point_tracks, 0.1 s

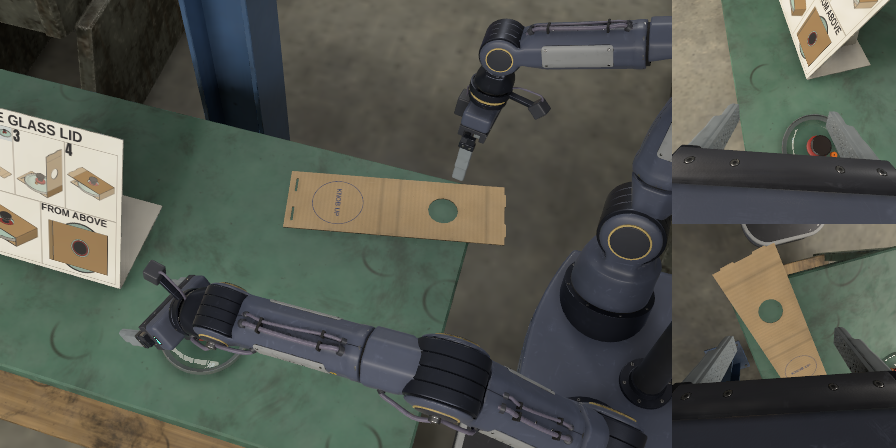R 235 -125 1488, -12 67 73, -42 64 -65, 110. L -284 134 1320, -60 6 80, 58 -66 48, 98. Camera 1394, -1 -53 -85
0: (486.4, 97.7, 1.400)
1: (480.9, 130.0, 1.530)
2: (457.5, 173.5, 1.446)
10: (187.2, 311.4, 1.225)
11: (176.8, 283.1, 1.349)
12: (124.7, 336.8, 1.292)

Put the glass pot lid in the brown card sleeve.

0: (498.5, 93.7, 1.420)
1: (490.1, 130.9, 1.547)
2: (465.9, 168.4, 1.457)
10: (198.6, 302.9, 1.246)
11: (181.0, 280.3, 1.368)
12: (139.5, 337.4, 1.309)
